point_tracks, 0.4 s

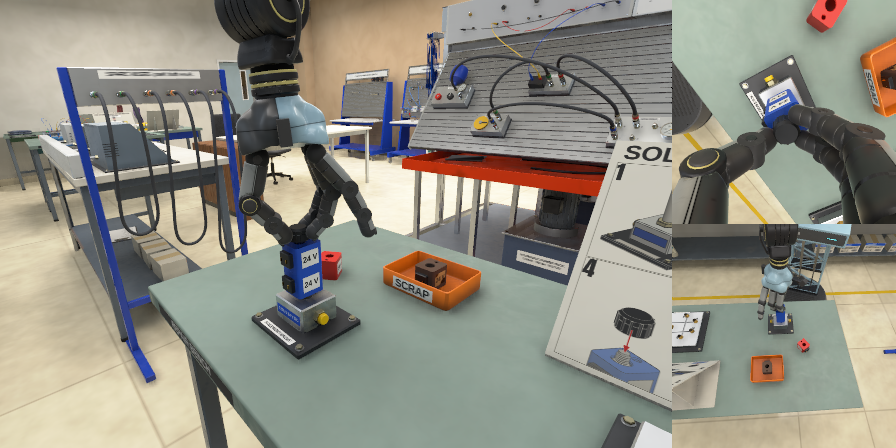R -55 6 514, 11 94 34, 97 -17 15, 18, tips 0 -19 175, 30 13 177, 0 22 177, -30 95 176. Camera 1135, -4 -94 -33
0: (282.6, 140.6, 0.473)
1: (282.5, 229.2, 0.511)
2: (309.1, 224.7, 0.517)
3: (0.000, -0.019, 0.175)
4: (0.030, 0.013, 0.177)
5: (0.000, 0.022, 0.177)
6: (-0.030, 0.095, 0.176)

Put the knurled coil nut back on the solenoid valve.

0: (279.6, 140.1, 0.480)
1: (285.3, 226.4, 0.520)
2: (299.4, 226.8, 0.512)
3: (0.000, 0.007, 0.162)
4: (0.030, -0.006, 0.169)
5: (0.000, -0.006, 0.165)
6: (-0.030, 0.094, 0.177)
